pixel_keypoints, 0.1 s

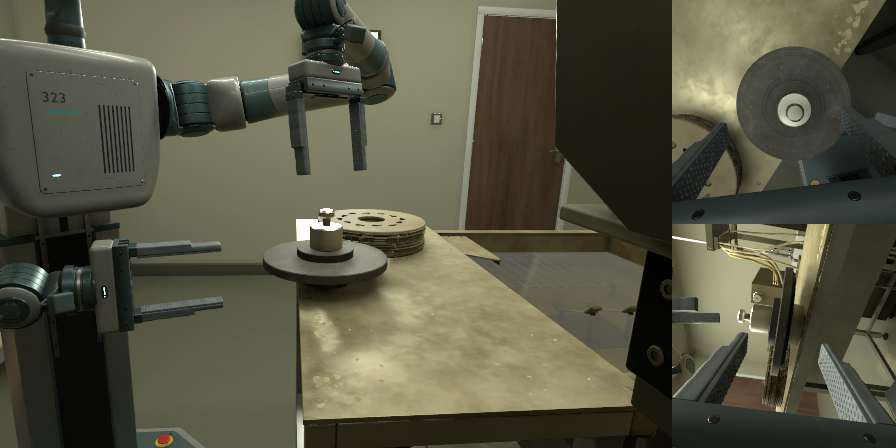R -193 81 688, 92 -6 38, -2 98 22, 81. L -5 -100 750, 8 99 12, -70 14 -70, 126. Camera 272, 2 -98 -22

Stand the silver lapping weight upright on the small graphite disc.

R295588500 L492303499465412500525406501
